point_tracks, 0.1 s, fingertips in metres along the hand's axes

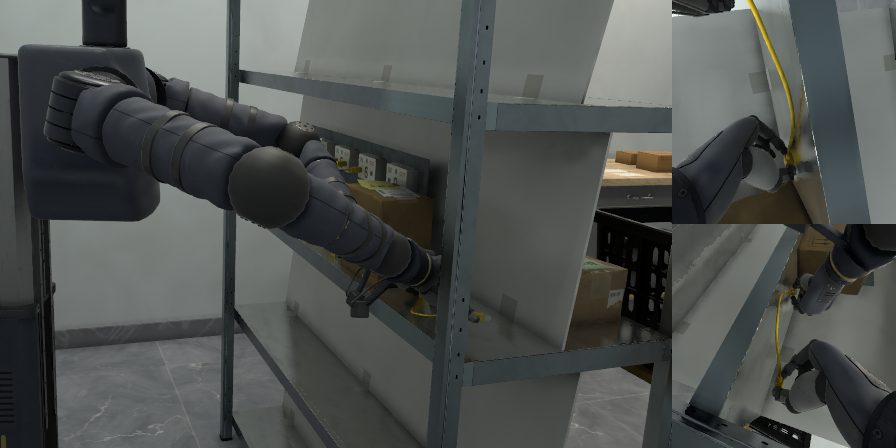R 224 149 1260, 80 60 11, 2 -21 98, 3, tips 15 35 124, 16 60 126, 7 45 65, -10 42 58, -21 41 53. L 173 134 1487, 23 41 88, -95 -12 30, 7, tips 15 -31 124, 15 -62 125, 6 -44 74, -10 -40 66, -21 -39 60. Base. Camera 453, 5 -98 -21
0: (413.0, 270.0, 1.247)
1: (470.5, 314.7, 1.249)
2: (468.4, 310.2, 1.271)
3 thumb: (0.015, 0.035, 0.124)
4 index: (0.016, 0.060, 0.126)
5 middle: (0.007, 0.045, 0.065)
6 ring: (-0.010, 0.042, 0.058)
7 little: (-0.021, 0.041, 0.053)
10: (414.5, 269.7, 1.381)
11: (416.2, 290.2, 1.491)
12: (429.6, 292.1, 1.483)
13 thumb: (0.015, -0.031, 0.124)
14 index: (0.015, -0.062, 0.125)
15 middle: (0.006, -0.044, 0.074)
16 ring: (-0.010, -0.040, 0.066)
17 little: (-0.021, -0.039, 0.060)
base: (0.000, 0.000, 0.000)

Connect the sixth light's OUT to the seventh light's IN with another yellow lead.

0: (413.0, 270.0, 1.247)
1: (470.4, 314.5, 1.250)
2: (468.6, 310.5, 1.270)
3 thumb: (0.016, 0.042, 0.122)
4 index: (0.017, 0.053, 0.124)
5 middle: (0.006, 0.045, 0.065)
10: (414.4, 269.8, 1.382)
11: (417.4, 290.5, 1.491)
12: (428.2, 292.1, 1.484)
13 thumb: (0.015, -0.035, 0.124)
14 index: (0.015, -0.058, 0.125)
17 little: (-0.021, -0.039, 0.059)
base: (0.000, 0.000, -0.001)
